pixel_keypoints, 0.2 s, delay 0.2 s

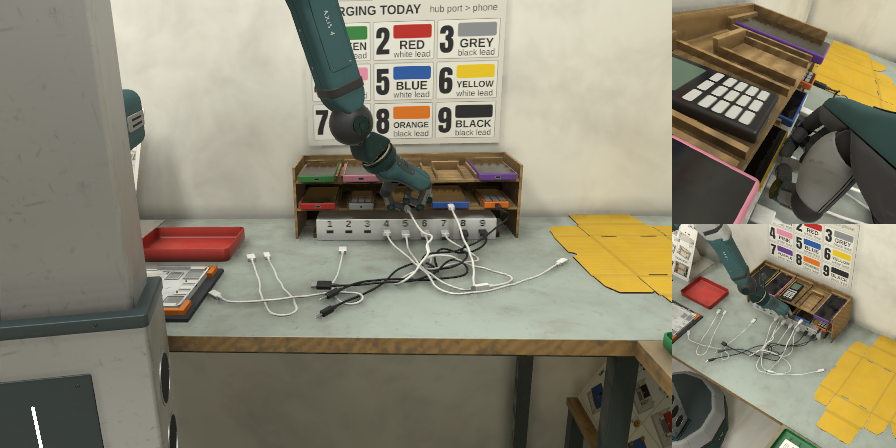R 139 -24 1101, 0 75 67, 100 4 -4, 0, tips 14 36 106, 19 55 108, 7 45 63. Base. Camera 1178, -3 -96 -29

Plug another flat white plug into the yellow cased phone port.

R576406499565480499575481499t507520488i504481486m500500500
